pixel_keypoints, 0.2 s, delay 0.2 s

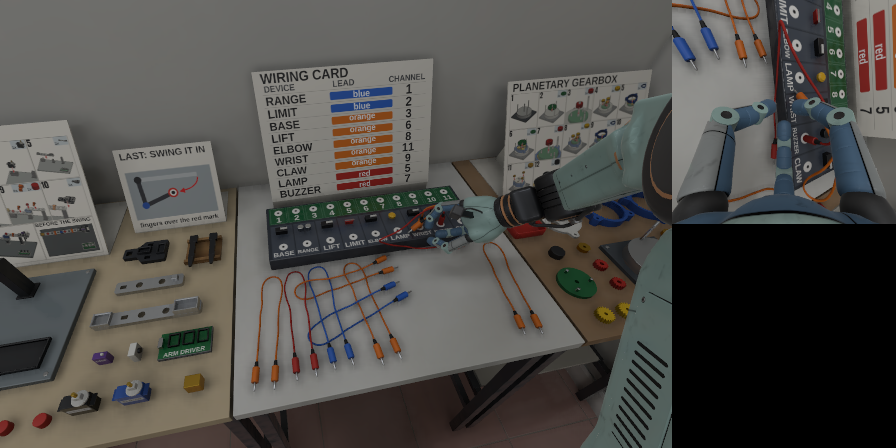R 214 19 700, -58 26 77, 35 -78 52, 22, tips 0 -19 147, 16 10 146, -16 10 147. Base. Camera 598, 0 -70 -72

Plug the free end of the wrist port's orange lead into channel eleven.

R646488507594524504597498509t500501500i499499500m501499500
